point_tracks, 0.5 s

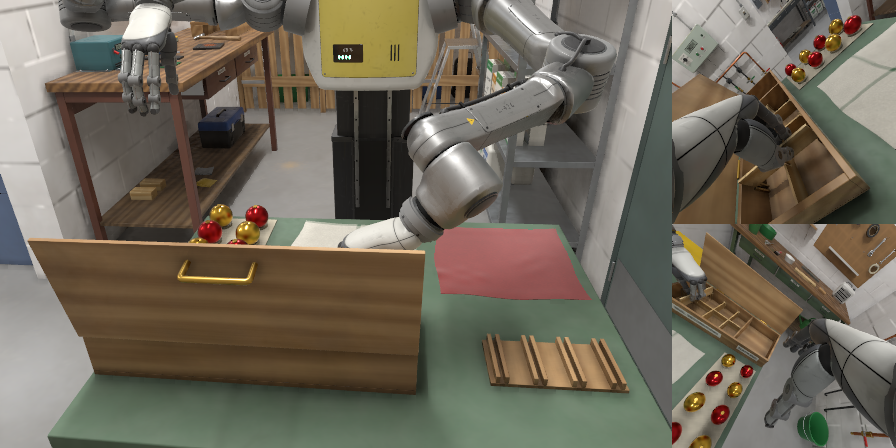R -293 -218 894, 3 88 47, -11 47 -88, 104, tips 9 -10 133, 25 112 135, 7 113 135, -11 113 131. L 40 109 779, -9 90 43, 98 16 -13, 0, tips 17 -42 133, 26 -58 135, 7 -57 135, -11 -46 60. Base. Camera 539, -3 -88 -47
0: (149.0, 20.7, 0.838)
1: (176.8, 86.7, 0.949)
2: (147.7, 105.4, 0.840)
3: (0.009, -0.010, 0.133)
4: (0.025, 0.112, 0.135)
5: (0.007, 0.113, 0.135)
6: (-0.011, 0.113, 0.131)
10: (371.8, 223.6, 0.728)
11: (368.6, 297.4, 0.778)
12: (355.4, 295.0, 0.780)
13: (0.017, -0.042, 0.133)
14: (0.026, -0.058, 0.135)
15: (0.007, -0.057, 0.135)
16: (-0.011, -0.046, 0.060)
base: (0.000, 0.000, 0.000)

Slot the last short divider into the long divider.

0: (149.1, 20.7, 0.838)
1: (176.8, 86.7, 0.949)
2: (147.7, 105.4, 0.840)
10: (372.2, 226.3, 0.730)
11: (369.0, 299.8, 0.779)
12: (355.8, 297.4, 0.782)
13: (0.012, -0.061, 0.126)
14: (0.024, -0.049, 0.131)
15: (0.006, -0.048, 0.130)
